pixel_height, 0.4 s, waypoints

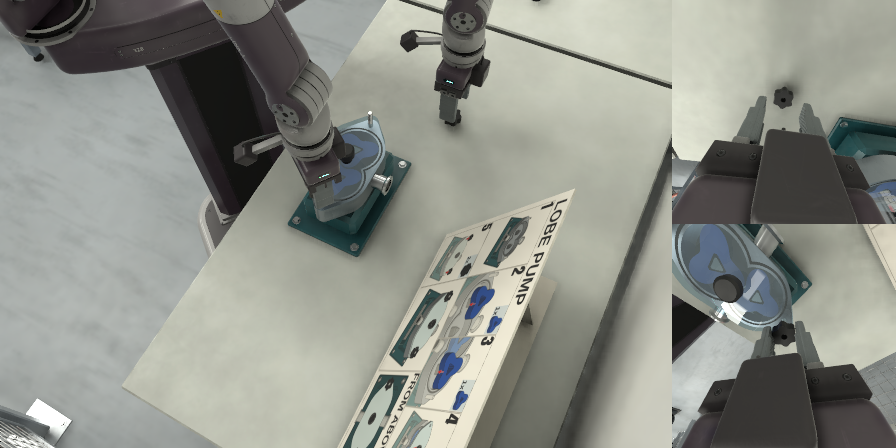R -89 799 482, 0 100 0, 41 0 -91, 32. L 144 887 704, 0 100 0, -47 0 -88, 49. Base. Camera 943, -7 88 47, 100 8 0

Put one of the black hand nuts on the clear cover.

R318190140500500500468 L454102057 B500500500
